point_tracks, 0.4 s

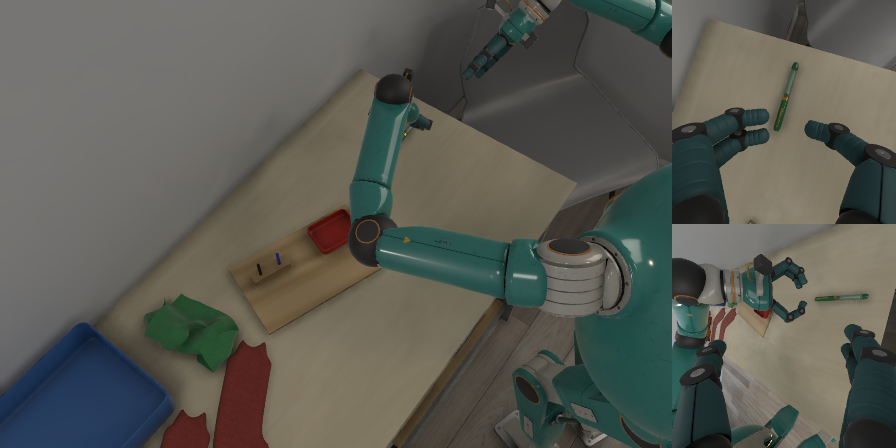R 282 -315 1368, -65 64 42, 31 -28 91, 126, tips 0 -75 146, 12 74 147, -12 74 147. L 146 -233 1498, 16 7 99, 93 34 -17, 35, tips 0 29 130, 12 -22 131, -12 -22 131. Base. Camera 2010, -4 -54 -84
0: (516.8, 24.8, 1.318)
1: (467.7, 71.9, 1.301)
2: (476.5, 67.2, 1.434)
3: (0.000, -0.075, 0.146)
4: (0.012, 0.074, 0.147)
5: (-0.012, 0.074, 0.147)
10: (396.7, 106.5, 1.380)
11: (411.7, 123.2, 1.493)
12: (388.8, 115.6, 1.503)
13: (0.000, 0.029, 0.130)
14: (0.012, -0.022, 0.131)
15: (-0.012, -0.022, 0.131)
base: (0.000, 0.000, 0.000)

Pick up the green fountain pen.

10: (395.4, 100.2, 1.425)
11: (405.3, 130.8, 1.532)
12: (388.1, 123.2, 1.543)
13: (0.000, 0.020, 0.128)
14: (0.012, -0.019, 0.130)
15: (-0.012, -0.019, 0.130)
